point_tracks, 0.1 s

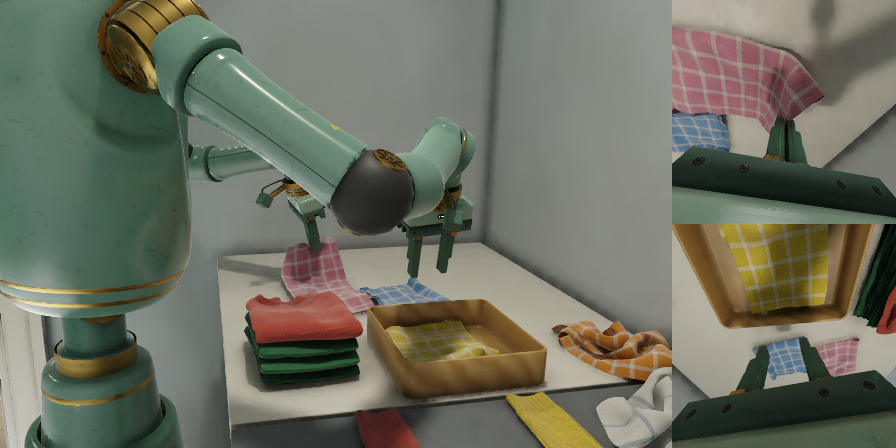R 152 71 1006, -5 88 47, -94 12 -32, 43. L -44 43 1272, 20 90 39, -32 -32 89, 2. Base. Camera 1222, 1 -97 -24
0: (435.9, 200.6, 0.949)
1: (443.6, 263.0, 1.016)
2: (409.6, 268.5, 0.996)
10: (301.2, 190.5, 1.225)
11: (312.4, 241.5, 1.282)
12: (315.5, 245.2, 1.262)
base: (0.000, 0.000, 0.000)

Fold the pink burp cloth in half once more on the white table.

0: (436.0, 200.7, 0.949)
1: (443.6, 263.1, 1.016)
2: (409.6, 268.5, 0.996)
10: (303.9, 187.2, 1.190)
11: (315.6, 237.8, 1.254)
12: (318.5, 241.7, 1.236)
